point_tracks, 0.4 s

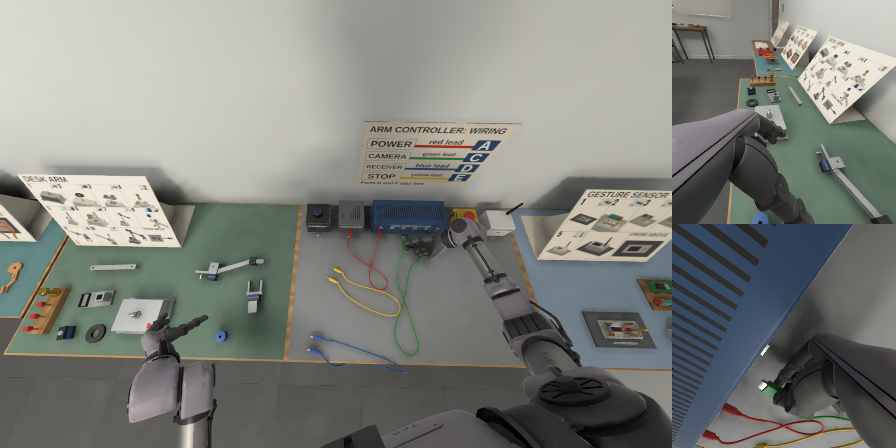R 271 77 860, -97 5 22, 22 50 84, 1, tips 14 38 124, 21 56 127, 5 53 125, -12 43 56, -28 40 50. L -416 260 610, 11 -21 97, 99 -8 -12, 96, tips 15 12 123, 26 -105 124, 5 -106 125, -16 -106 122, -40 -102 103. Base. Head -18 65. Camera 1656, 0 -42 -91
0: (439.1, 241.8, 0.834)
1: (405.6, 241.7, 0.851)
2: (405.4, 244.1, 0.869)
3: (0.014, 0.038, 0.124)
4: (0.021, 0.056, 0.127)
5: (0.005, 0.053, 0.125)
6: (-0.012, 0.043, 0.056)
7: (-0.028, 0.040, 0.050)
10: (140.7, 352.2, 0.494)
11: (201.9, 317.7, 0.603)
12: (163.4, 318.9, 0.618)
13: (0.015, 0.012, 0.123)
14: (0.026, -0.105, 0.124)
15: (0.005, -0.106, 0.125)
16: (-0.016, -0.106, 0.122)
17: (-0.040, -0.102, 0.103)
base: (0.000, 0.000, 0.000)
head: (-0.314, 1.135)

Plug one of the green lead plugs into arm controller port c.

0: (437.9, 234.5, 0.833)
1: (404.3, 237.6, 0.860)
2: (404.8, 240.1, 0.876)
3: (0.019, 0.071, 0.108)
4: (0.019, 0.036, 0.117)
5: (0.005, 0.037, 0.116)
